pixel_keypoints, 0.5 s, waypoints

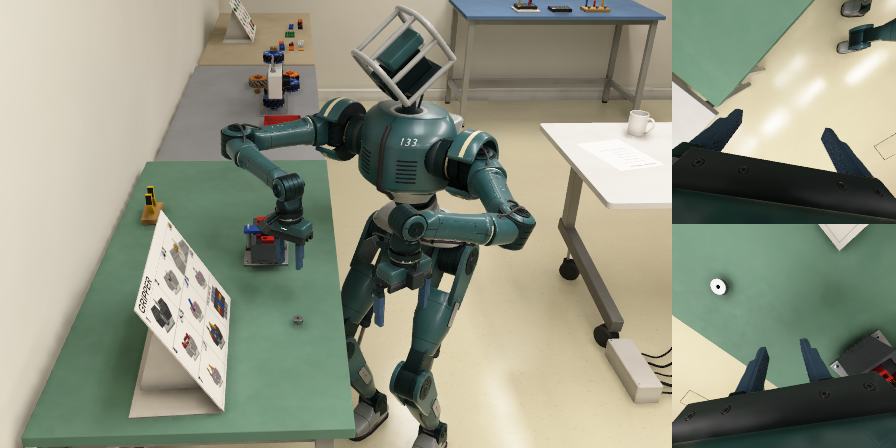R -117 96 1856, -1 88 47, -86 -25 44, 44. L 137 182 1534, -1 88 47, 80 -27 53, 110. Base. Camera 1046, 1 -89 -46

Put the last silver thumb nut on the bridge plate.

R459543456472605468446609446 L567554500 B500500500
